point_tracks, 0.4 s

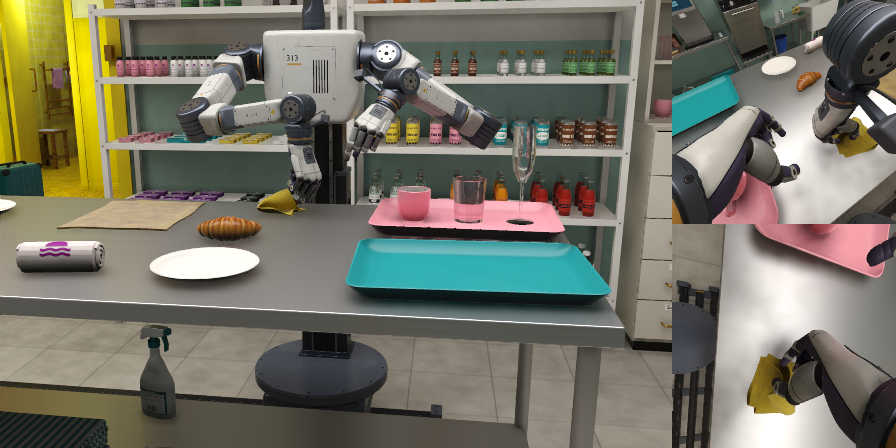R -102 -74 1747, -44 72 54, 63 68 -38, 10, tips 16 29 123, 16 67 124, 7 43 72, -10 40 64, -21 40 57. L 40 -172 1688, -39 85 35, 33 -23 91, 32, tips 15 -14 124, 15 -79 125, 6 -44 74, -10 -40 66, -22 -39 60. Base. Camera 1288, -1 -97 -24
0: (314.9, 157.7, 1.681)
1: (291.5, 189.9, 1.752)
2: (298.8, 197.8, 1.741)
3: (0.016, 0.029, 0.123)
4: (0.016, 0.067, 0.124)
5: (0.007, 0.043, 0.072)
6: (-0.010, 0.040, 0.064)
7: (-0.021, 0.040, 0.057)
10: (371.0, 109.1, 1.646)
11: (354.4, 152.0, 1.712)
12: (347.8, 154.8, 1.664)
13: (0.015, -0.014, 0.124)
14: (0.015, -0.079, 0.125)
15: (0.006, -0.044, 0.074)
16: (-0.010, -0.040, 0.066)
17: (-0.022, -0.039, 0.060)
base: (0.000, 0.000, 0.000)

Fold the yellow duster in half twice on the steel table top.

0: (321.9, 148.3, 1.662)
1: (295.3, 178.5, 1.738)
2: (307.9, 192.0, 1.718)
3: (0.015, 0.014, 0.124)
4: (0.015, 0.080, 0.125)
5: (0.006, 0.043, 0.075)
6: (-0.010, 0.040, 0.067)
7: (-0.021, 0.039, 0.060)
10: (370.9, 109.1, 1.646)
11: (354.4, 151.9, 1.713)
12: (347.7, 154.8, 1.664)
13: (0.015, -0.014, 0.125)
14: (0.016, -0.080, 0.126)
16: (-0.010, -0.041, 0.066)
